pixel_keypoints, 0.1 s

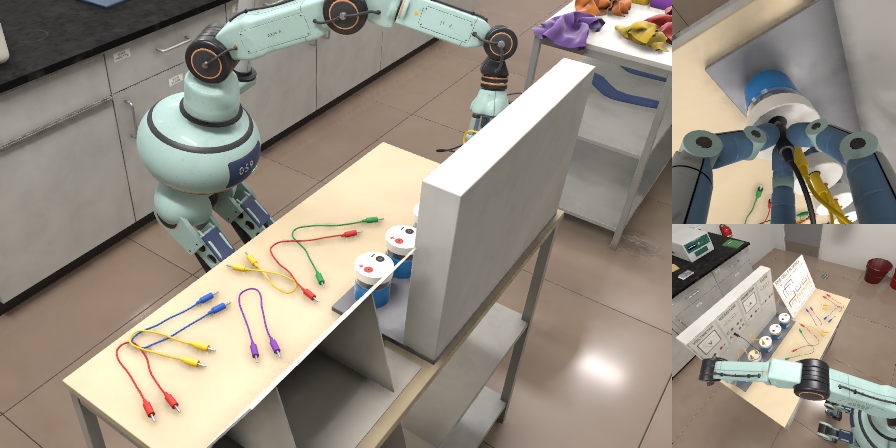R 347 -166 1630, -6 94 34, -4 33 -94, 7, tips 0 -13 144, 10 5 144, -10 5 144. Base. Camera 984, 2 -79 -61

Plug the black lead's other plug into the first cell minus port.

R653317499645391497647394502t500516491i479489486m521489485 B500500500
